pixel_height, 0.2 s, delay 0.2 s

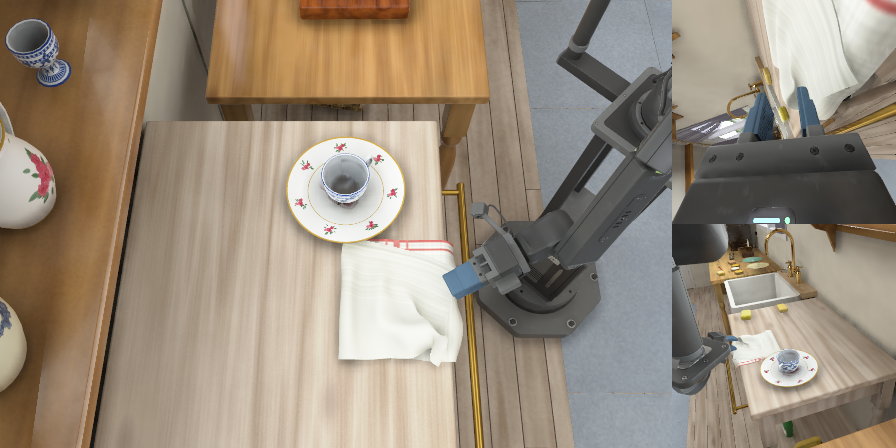R 176 986 322, -86 34 -37, 31 94 16, 32. Camera 1039, -2 92 40, 100 2 0

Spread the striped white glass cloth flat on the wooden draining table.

R470280035497526497500
